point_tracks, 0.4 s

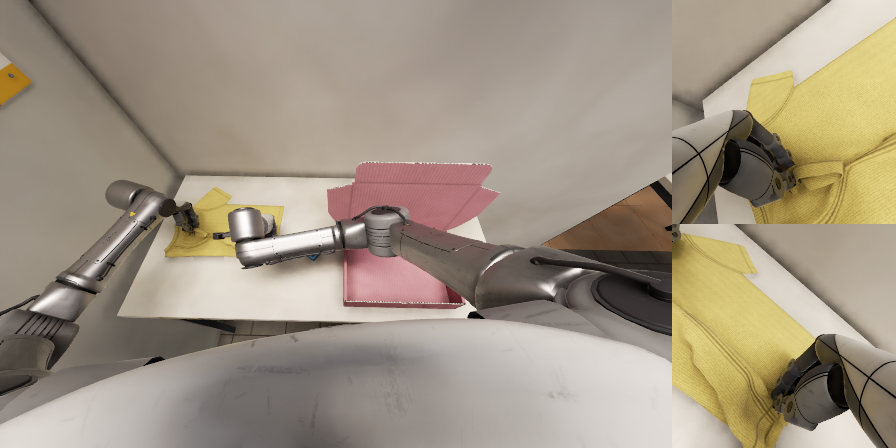R -239 59 769, 1 67 74, -6 -74 67, 0, tips 19 51 131, 25 59 135, 6 59 134, -11 55 131. L -511 19 790, 0 77 63, 2 63 -77, 0, tips 18 -49 132, 26 -62 135, 6 -59 134, -12 -55 131. Base. Camera 723, 0 -51 -86
0: (255.9, 216.0, 0.680)
1: (264.9, 242.6, 0.762)
2: (265.8, 238.0, 0.776)
3: (0.019, 0.051, 0.131)
4: (0.025, 0.059, 0.135)
5: (0.006, 0.059, 0.134)
6: (-0.011, 0.055, 0.131)
10: (174.6, 200.0, 0.714)
11: (188.8, 230.3, 0.783)
12: (191.6, 226.6, 0.798)
13: (0.018, -0.049, 0.132)
14: (0.026, -0.062, 0.135)
15: (0.006, -0.059, 0.134)
16: (-0.012, -0.055, 0.131)
base: (0.000, 0.000, 0.000)

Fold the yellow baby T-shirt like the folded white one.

0: (256.1, 216.6, 0.683)
1: (264.9, 243.4, 0.764)
2: (265.9, 238.8, 0.777)
3: (0.021, 0.072, 0.120)
4: (0.022, 0.043, 0.128)
5: (0.006, 0.052, 0.131)
10: (175.4, 200.1, 0.718)
11: (189.5, 230.4, 0.786)
12: (192.2, 226.7, 0.802)
13: (0.020, -0.072, 0.120)
14: (0.022, -0.045, 0.128)
15: (0.006, -0.052, 0.131)
